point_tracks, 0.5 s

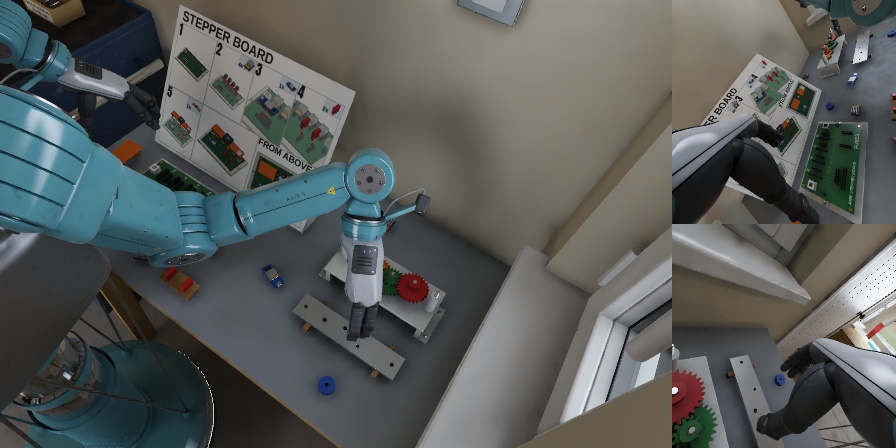R 39 130 733, -8 57 82, -8 81 -58, 70, tips 15 5 124, 21 90 125, 4 90 125. L -389 -174 834, -7 58 81, -95 22 -24, 96, tips 15 12 123, 21 -106 124, 4 -106 125. Base. Camera 786, 7 -58 -81
0: (369.9, 267.7, 0.635)
1: (360.7, 280.0, 0.759)
2: (358.1, 332.2, 0.707)
3: (0.015, 0.005, 0.124)
4: (0.021, 0.090, 0.125)
5: (0.004, 0.090, 0.125)
10: (96.2, 70.2, 0.737)
11: (84.9, 131.9, 0.821)
12: (152.9, 121.2, 0.848)
13: (0.015, 0.012, 0.123)
14: (0.021, -0.106, 0.124)
15: (0.004, -0.106, 0.125)
base: (0.000, 0.000, 0.000)

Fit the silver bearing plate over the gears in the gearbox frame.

0: (361.1, 281.7, 0.655)
1: (362.7, 293.7, 0.778)
2: (340.6, 341.1, 0.727)
3: (0.015, 0.004, 0.124)
4: (0.021, 0.089, 0.125)
10: (96.2, 70.2, 0.737)
11: (84.9, 132.0, 0.821)
12: (152.9, 121.2, 0.848)
